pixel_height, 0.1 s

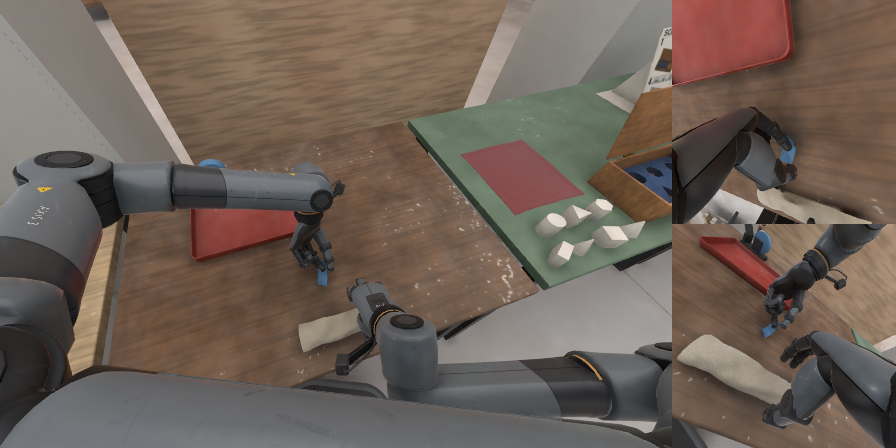R 55 573 169, 0 100 0, -22 0 98, 71, tips 17 3 123, 28 90 124, 6 91 124, -13 41 67. L -30 594 295, 46 60 -66, 68 -71 -17, 10, tips 17 -28 124, 25 -64 125, 6 -44 75, -13 -40 66. Base. Head 6 54. Camera 634, 0 81 58, 100 0 0

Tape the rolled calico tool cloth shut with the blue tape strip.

R360322055497500499497t500504500i499498500m500498500r500500500 L323266040500500500501t500500500i500499501m500500500r500500500 B500500500
